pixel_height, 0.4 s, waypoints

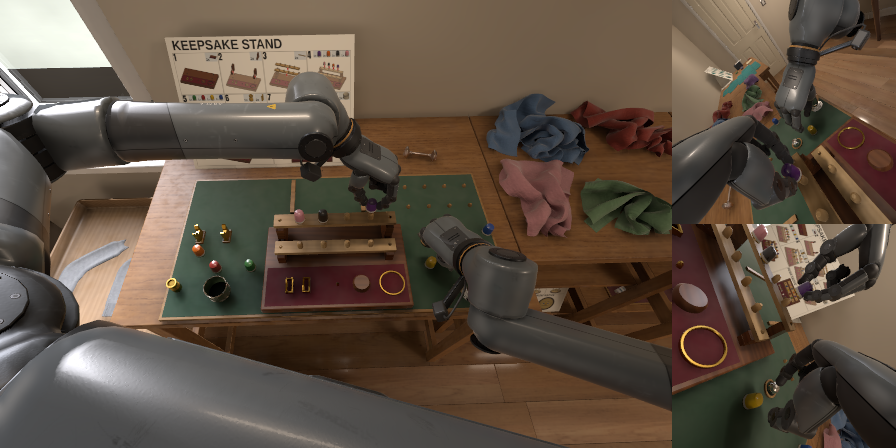R 206 561 289, 28 93 25, -47 -10 88, 16, tips 16 24 124, 26 69 125, 6 44 74, -13 40 67. L 68 482 354, 0 100 0, -100 0 5, 5, tips 16 -32 123, 25 -62 124, 6 -45 66, -13 -42 58. Base. Head 14 58. Camera 636, 0 85 53, 100 0 0

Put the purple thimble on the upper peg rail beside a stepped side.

R438249075500500500501t500499500i499499500m500500500r500500500 L372201148500500499495t502495499i499505499m500500500r500500500 B500500500
